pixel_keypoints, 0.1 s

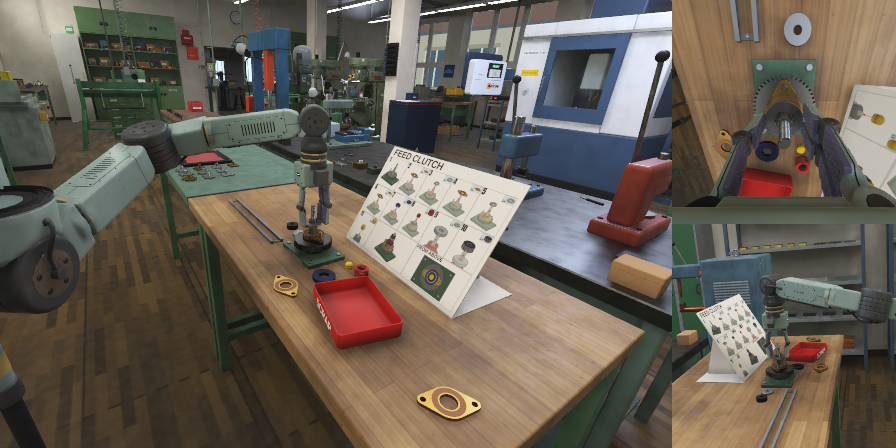R -60 -17 897, -4 92 39, 84 -19 51, 47. Base. Camera 1304, 4 -92 -39

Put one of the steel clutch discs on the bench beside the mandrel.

R477393478466465481486461477 B500500500
